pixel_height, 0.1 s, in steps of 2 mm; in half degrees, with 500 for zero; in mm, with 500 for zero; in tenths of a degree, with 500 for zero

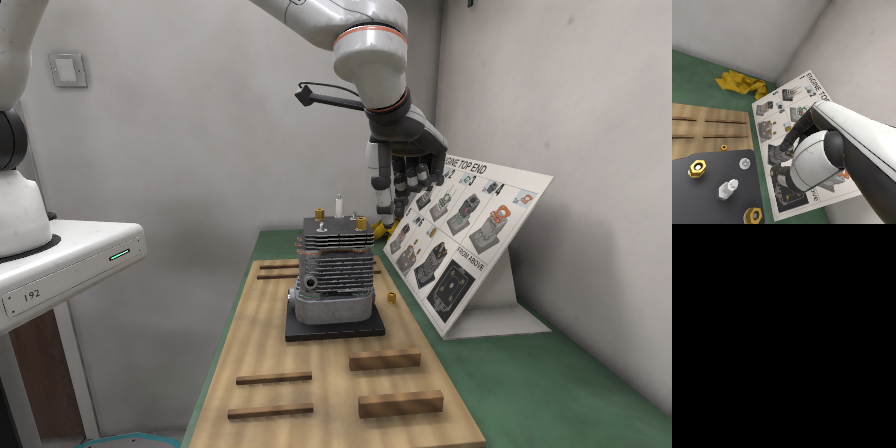R 103 154 608, 4 100 8, 52 -9 85, 15, tips 21 41 176, 22 92 178, 9 62 106, -14 57 94, -30 56 84. Base. Camera 1144, 0 28 96, 100 1 0

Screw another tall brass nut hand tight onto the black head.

R393240467496483501500t500500500i499501500m500500500r500500499l500500500
